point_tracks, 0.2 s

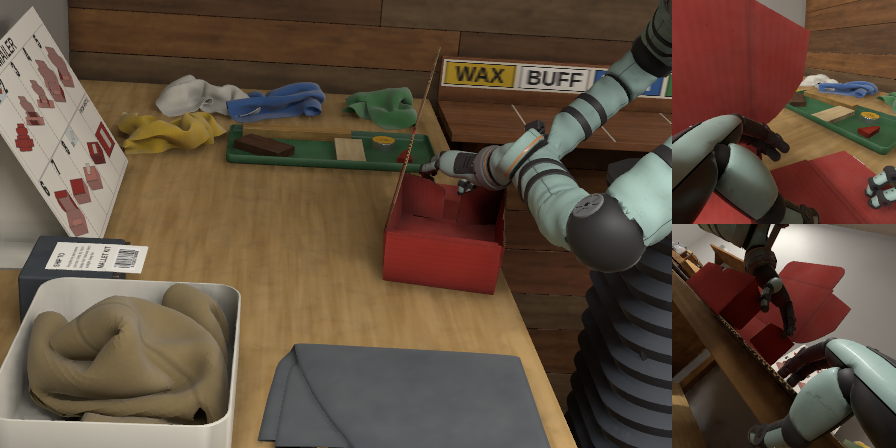R 236 -38 1774, -59 78 -21, -44 -52 -73, 52, tips 13 7 105, 18 71 105, 3 72 105. L 187 -70 1634, 3 32 95, 96 27 -12, 59, tips 11 -3 104, 18 -75 105, 4 -75 105. Base. Camera 645, 7 -91 -40
0: (511.2, 147.0, 1.799)
1: (479.7, 211.8, 1.801)
2: (465.5, 189.2, 1.748)
3: (0.013, 0.007, 0.105)
4: (0.018, 0.071, 0.105)
5: (0.003, 0.072, 0.105)
10: (460.0, 149.4, 1.520)
11: (477.8, 185.5, 1.629)
12: (429.4, 172.3, 1.639)
13: (0.011, -0.003, 0.104)
14: (0.018, -0.075, 0.105)
15: (0.004, -0.075, 0.105)
base: (0.000, 0.000, 0.000)

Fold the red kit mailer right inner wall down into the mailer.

0: (510.6, 148.5, 1.800)
1: (478.1, 211.2, 1.798)
2: (466.6, 193.8, 1.756)
4: (0.018, 0.067, 0.105)
5: (0.003, 0.063, 0.104)
10: (459.3, 154.0, 1.520)
11: (477.9, 185.7, 1.631)
12: (429.6, 172.9, 1.640)
14: (0.017, -0.075, 0.105)
15: (0.002, -0.075, 0.105)
